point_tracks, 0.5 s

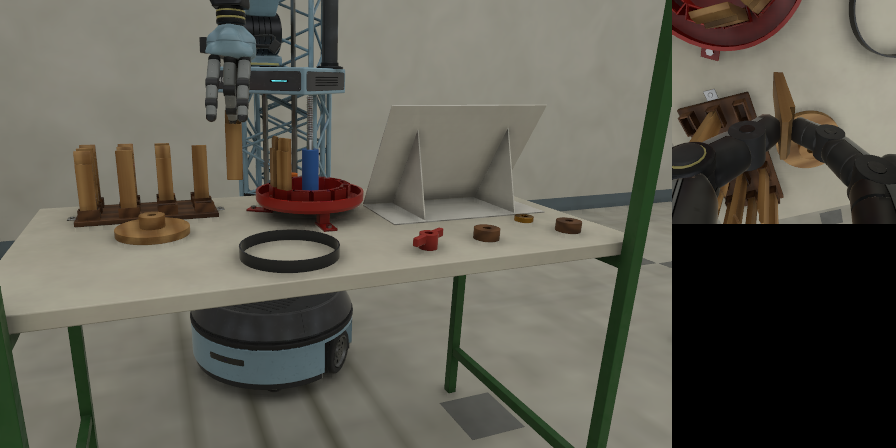R -219 -239 1096, -1 98 21, 6 21 -97, 3, tips 0 -14 175, 30 98 175, 0 13 178, -30 98 175. Base. Camera 1063, 2 -96 -28
0: (230.9, 52.8, 1.070)
1: (233.3, 111.6, 1.107)
2: (231.9, 111.6, 1.084)
3: (0.000, -0.014, 0.175)
4: (0.030, 0.098, 0.175)
5: (0.000, 0.013, 0.178)
6: (-0.030, 0.098, 0.175)
base: (0.000, 0.000, 0.000)

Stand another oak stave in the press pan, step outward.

0: (293.5, 56.7, 1.060)
1: (294.3, 115.8, 1.096)
2: (292.1, 115.9, 1.076)
3: (0.000, -0.003, 0.170)
4: (0.030, 0.094, 0.177)
5: (0.000, -0.003, 0.170)
6: (-0.030, 0.094, 0.176)
